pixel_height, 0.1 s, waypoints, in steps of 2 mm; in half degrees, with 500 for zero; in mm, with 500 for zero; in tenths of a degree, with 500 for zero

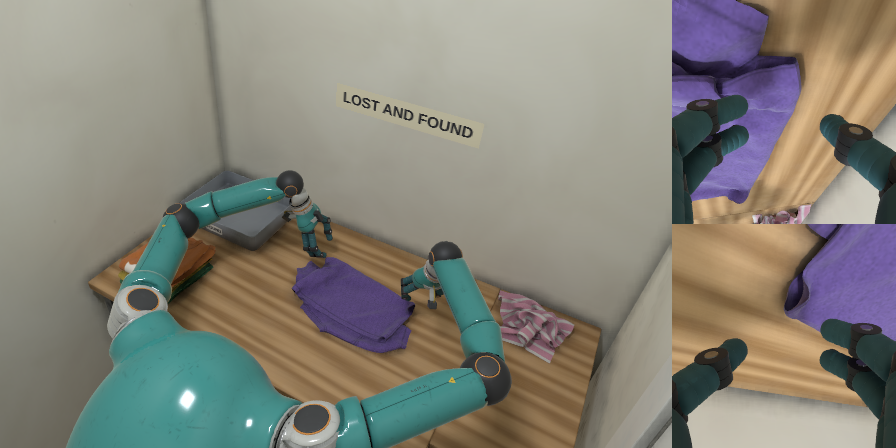R 261 996 953, -6 92 39, -100 -6 -1, 49, tips 0 -34 145, 12 32 147, -12 33 146. L 3 995 1136, 40 91 3, 38 -20 90, 49, tips 0 34 146, 12 -32 147, -12 -32 147. Base. Camera 1885, 2 63 78, 100 -4 0

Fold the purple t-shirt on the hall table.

R419293450490474493501t500501500i500501500m500500500 L320243450500505511501t500501500i500499500m500499500
